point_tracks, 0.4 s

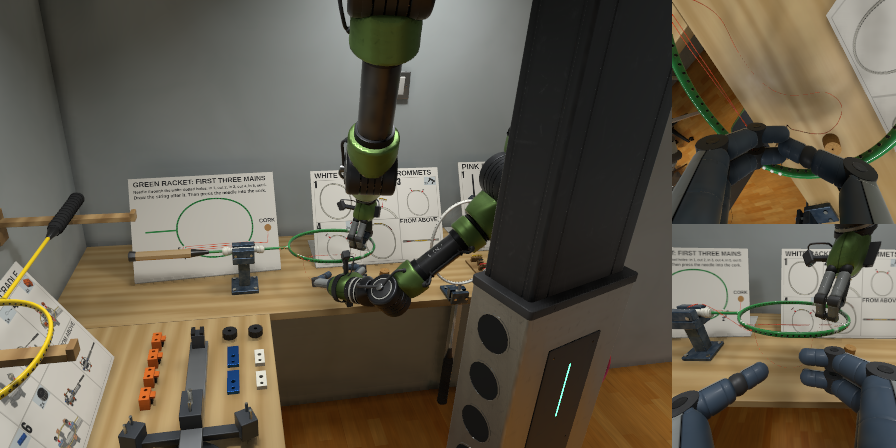R 2 122 1290, -20 -19 96, 97 -15 17, 29, tips 0 -23 130, 12 22 131, -12 22 131. L 67 72 1436, -14 97 21, 44 -13 89, 0, tips 0 3 129, 12 -4 131, -12 -4 131. Base. Camera 1561, 3 -91 -42
0: (345.9, 285.6, 1.174)
1: (326.3, 272.8, 1.286)
2: (345.0, 269.6, 1.294)
3: (0.000, -0.023, 0.130)
4: (0.012, 0.022, 0.131)
5: (-0.012, 0.022, 0.131)
10: (365.1, 207.0, 1.411)
11: (360.1, 247.8, 1.445)
12: (357.3, 249.0, 1.427)
13: (0.000, 0.003, 0.129)
14: (0.012, -0.004, 0.131)
15: (-0.012, -0.004, 0.131)
base: (0.000, 0.000, 0.000)

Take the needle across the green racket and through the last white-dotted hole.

3: (0.000, -0.024, 0.129)
4: (0.012, 0.022, 0.130)
5: (-0.012, 0.022, 0.130)
10: (366.1, 206.9, 1.411)
11: (361.1, 247.7, 1.444)
12: (358.3, 248.9, 1.426)
13: (0.000, 0.000, 0.127)
14: (0.012, 0.000, 0.129)
15: (-0.012, 0.000, 0.129)
